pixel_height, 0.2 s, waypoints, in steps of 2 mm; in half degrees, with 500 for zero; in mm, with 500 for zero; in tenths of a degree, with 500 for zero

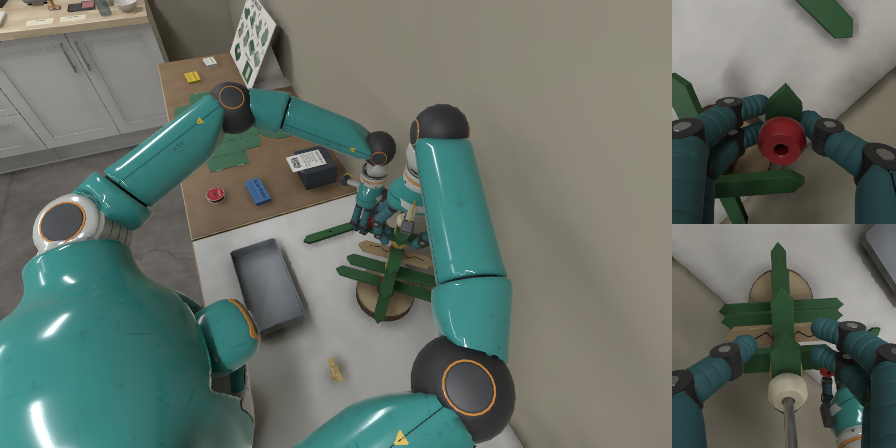R 134 499 374, -3 100 1, -95 -4 30, 40, tips 0 -29 146, 12 28 146, -12 28 146. L 93 681 557, -3 100 -4, 51 5 86, 20, tips 0 19 145, 12 -19 146, -12 -19 146. Base. Camera 1646, 2 78 63, 100 -2 0

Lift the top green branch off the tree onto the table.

R401237573501500499499t500500500i500499500m500499500 L363231463500495499486t500479491i500516495m500516495 B499500500
